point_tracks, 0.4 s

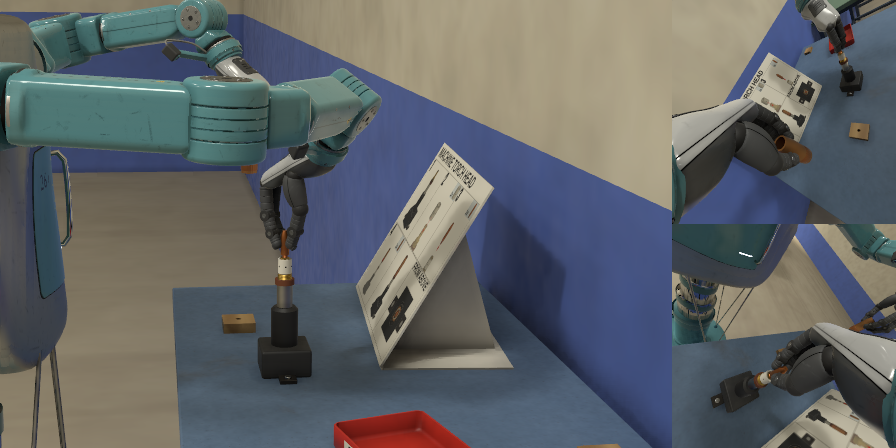R -70 21 1542, -1 98 21, -68 -15 71, 3, tips 15 36 123, 24 54 125, 6 55 125. L -142 -137 1846, -1 98 22, -87 -12 48, 18, tips 15 -30 124, 24 -63 125, 6 -63 124. Base. Camera 545, 2 -98 -22
0: (284.2, 151.8, 1.518)
1: (290.0, 239.7, 1.534)
2: (278.9, 236.9, 1.551)
3: (0.015, 0.036, 0.123)
4: (0.024, 0.054, 0.125)
5: (0.006, 0.055, 0.125)
10: (248.3, 66.5, 1.819)
11: (239.0, 138.8, 1.855)
12: (258.3, 140.8, 1.836)
13: (0.015, -0.030, 0.124)
14: (0.024, -0.063, 0.125)
15: (0.006, -0.063, 0.124)
base: (0.000, 0.000, 0.000)

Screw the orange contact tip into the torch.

0: (284.5, 152.7, 1.517)
1: (283.9, 240.7, 1.533)
2: (284.9, 237.4, 1.552)
3: (0.018, 0.048, 0.119)
4: (0.022, 0.048, 0.122)
5: (0.006, 0.049, 0.123)
10: (248.1, 66.1, 1.819)
11: (242.7, 138.8, 1.851)
12: (254.4, 140.0, 1.840)
13: (0.018, -0.055, 0.115)
14: (0.022, -0.050, 0.120)
15: (0.006, -0.050, 0.119)
